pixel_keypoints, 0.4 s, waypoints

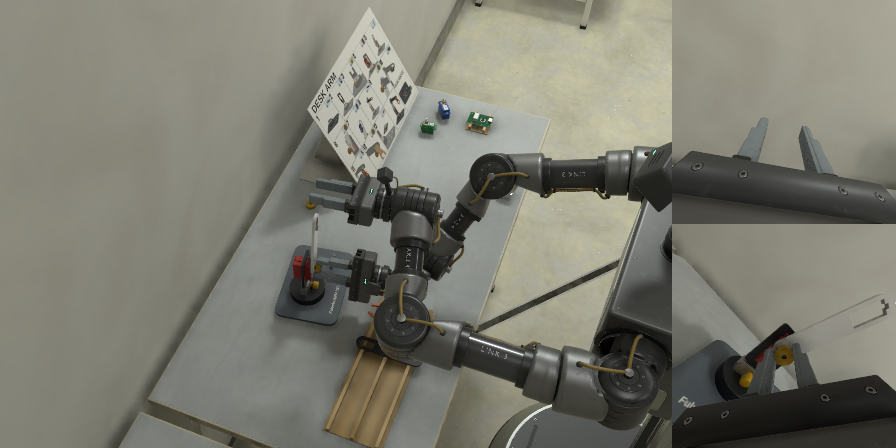R -33 99 1890, -97 -19 15, 11 -90 -42, 24. L -35 -66 1685, -97 -19 15, 23 -59 78, 44. Base. Camera 1657, -3 -62 -78

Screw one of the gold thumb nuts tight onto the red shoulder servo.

R536579500484570493485558508 L540467500 B500500500
